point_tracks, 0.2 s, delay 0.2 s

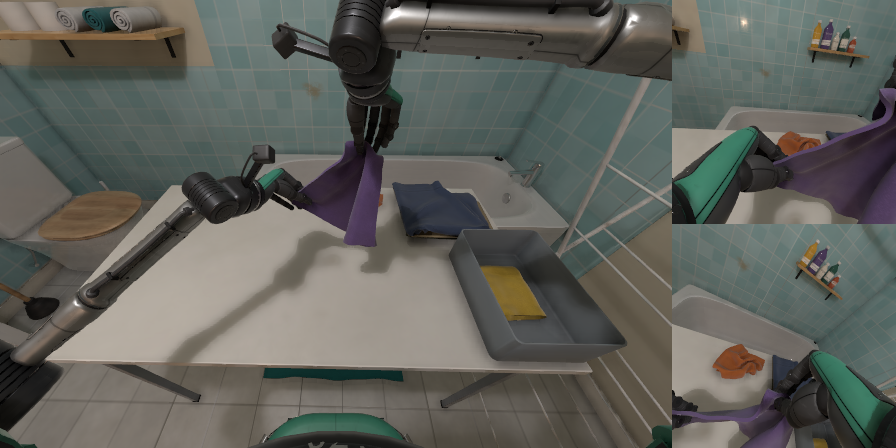R 49 -151 443, -1 63 78, 39 -71 58, 0, tips 14 37 123, 21 50 125, 6 52 127, -13 47 121, -28 49 109. L -67 -57 533, 68 35 65, 21 75 -63, 0, tips 15 -44 125, 22 -53 126, 2 -49 126, -12 -47 122, -28 -49 110. Base. Head 0 41. Camera 573, 0 -71 -70
0: (367.8, 72.3, 0.350)
1: (358.7, 146.3, 0.438)
2: (362.1, 141.0, 0.449)
3: (0.014, 0.037, 0.123)
4: (0.021, 0.050, 0.125)
5: (0.006, 0.052, 0.127)
6: (-0.013, 0.047, 0.121)
7: (-0.028, 0.049, 0.109)
10: (259.4, 172.3, 0.456)
11: (306.3, 201.2, 0.527)
12: (305.2, 195.2, 0.540)
13: (0.015, -0.044, 0.125)
14: (0.022, -0.053, 0.126)
15: (0.002, -0.049, 0.126)
16: (-0.012, -0.047, 0.122)
17: (-0.028, -0.049, 0.110)
base: (0.000, 0.000, 0.000)
head: (-0.001, 0.721)

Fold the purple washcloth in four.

0: (378.5, 81.2, 0.365)
1: (365.3, 152.1, 0.449)
2: (366.5, 146.7, 0.462)
3: (0.022, 0.078, 0.100)
4: (0.018, 0.024, 0.111)
5: (0.005, 0.037, 0.119)
7: (-0.028, 0.050, 0.109)
10: (258.7, 154.4, 0.443)
11: (299.8, 194.2, 0.518)
12: (299.9, 188.2, 0.530)
13: (0.021, -0.089, 0.098)
14: (0.018, -0.024, 0.111)
15: (0.006, -0.036, 0.118)
